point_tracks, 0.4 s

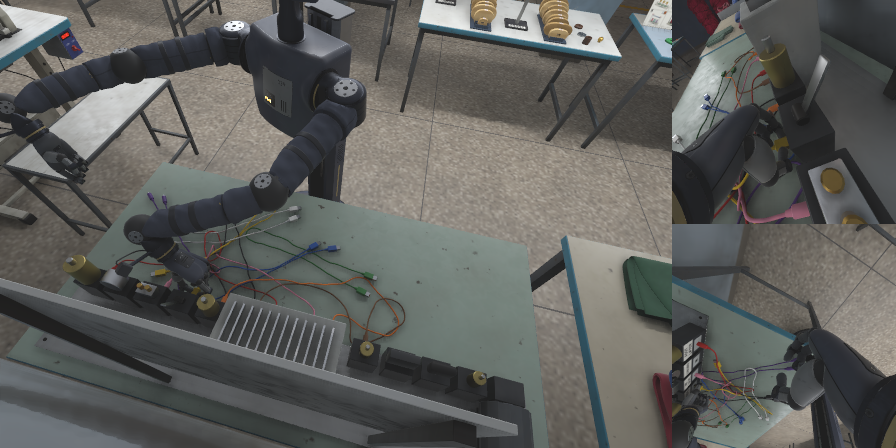R -717 -130 906, 82 56 8, -36 41 84, 10, tips 18 29 107, 18 65 108, 6 43 74, -10 41 66, -22 40 59. L -375 190 858, -8 76 64, -98 -18 9, 4, tips 14 -34 106, 19 -60 109, 7 -45 63, -10 -43 56, -22 -41 51. Base. Camera 862, 5 -57 -82
0: (44.0, 152.5, 0.896)
1: (80.3, 174.1, 0.893)
2: (83.6, 179.8, 0.919)
3: (0.018, 0.029, 0.107)
4: (0.018, 0.065, 0.108)
5: (0.006, 0.043, 0.074)
6: (-0.010, 0.041, 0.066)
7: (-0.022, 0.040, 0.059)
10: (185.9, 263.4, 0.781)
11: (191.3, 293.0, 0.859)
12: (199.7, 294.8, 0.857)
13: (0.014, -0.034, 0.106)
14: (0.019, -0.060, 0.109)
15: (0.007, -0.045, 0.063)
16: (-0.010, -0.043, 0.056)
17: (-0.022, -0.041, 0.051)
base: (0.000, 0.000, 0.000)

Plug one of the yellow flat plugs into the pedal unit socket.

0: (43.8, 153.2, 0.896)
1: (80.1, 174.8, 0.893)
2: (83.4, 180.4, 0.918)
3: (0.017, 0.028, 0.106)
4: (0.018, 0.066, 0.108)
5: (0.006, 0.044, 0.074)
10: (184.8, 266.3, 0.777)
11: (190.8, 296.0, 0.854)
12: (197.9, 297.5, 0.853)
13: (0.020, -0.051, 0.095)
14: (0.023, -0.039, 0.094)
17: (-0.021, -0.041, 0.051)
